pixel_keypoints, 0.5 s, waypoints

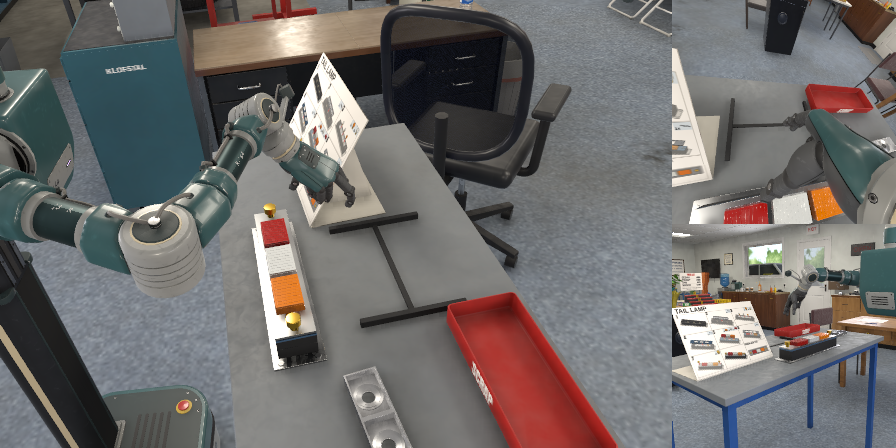R -30 -64 1097, 2 54 84, 96 23 -18, 96, tips 15 -12 123, 24 105 124, 6 106 125, -10 40 66, -21 39 60. Base. Camera 828, -5 -78 -62

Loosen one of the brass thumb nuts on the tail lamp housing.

R471472432463501455490567411t500500500i500500500m499500500r500500501l500500500 B500500500
